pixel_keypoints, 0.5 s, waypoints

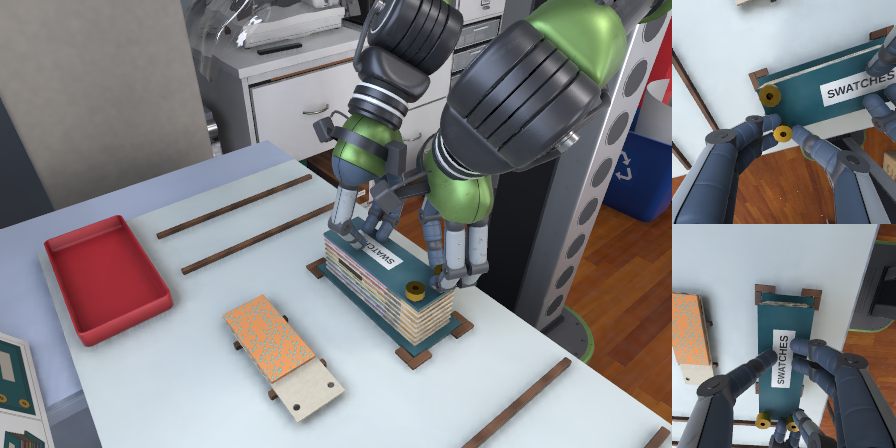R 38 11 572, 3 80 60, 69 -45 57, 14, tips 0 -16 144, 12 15 145, -12 15 145. L 117 49 512, 4 80 61, -24 -58 78, 11, tips 0 16 145, 12 -12 146, -12 -12 146. Base. Camera 446, -3 -80 -60

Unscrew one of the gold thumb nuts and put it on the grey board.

R531382504520524502540503506t500498500i500502501m500502501 L618424500596563482614567518t500491497i500506498m500507498 B500500500
